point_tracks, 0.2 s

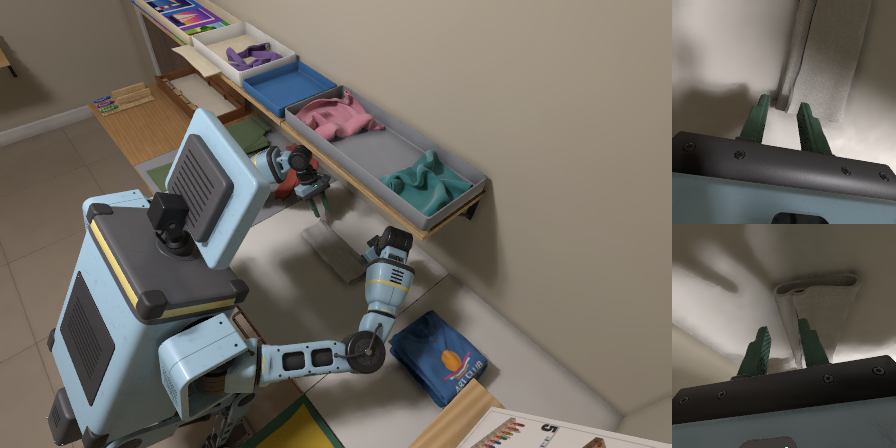R 109 107 1238, -26 29 92, -77 52 -38, 34. L -50 -47 1364, 32 82 48, -77 52 -38, 34. Base. Camera 1831, 3 -66 -75
0: (383.0, 247.6, 1.128)
1: (374.9, 251.5, 1.249)
2: (362.7, 260.7, 1.228)
10: (309.0, 180.5, 1.306)
11: (314.9, 213.8, 1.354)
12: (326.8, 206.1, 1.374)
base: (0.000, 0.000, 0.000)

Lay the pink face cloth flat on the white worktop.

0: (379.6, 249.8, 1.111)
1: (373.9, 250.8, 1.234)
2: (362.2, 261.7, 1.217)
10: (303.4, 180.2, 1.292)
11: (311.8, 212.6, 1.347)
12: (324.0, 204.1, 1.360)
